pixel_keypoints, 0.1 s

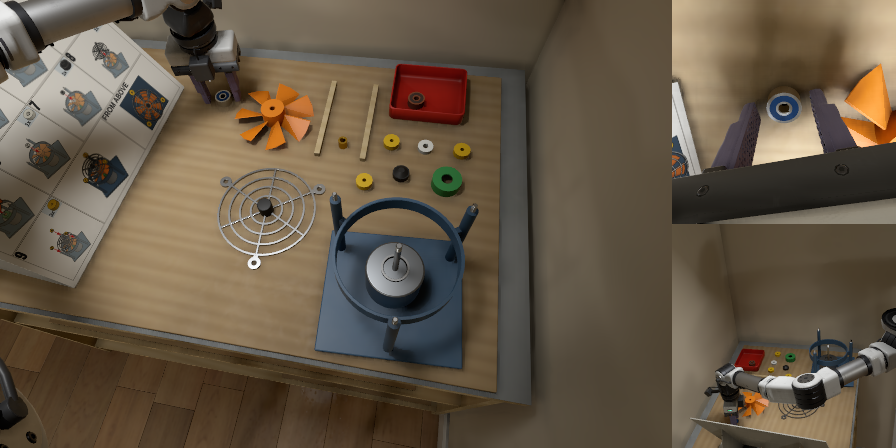R -215 -244 780, 6 44 90, 100 -7 -3, 47. Base. Camera 605, -6 -44 -90

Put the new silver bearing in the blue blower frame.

R363226499378306498392305500 B500500500
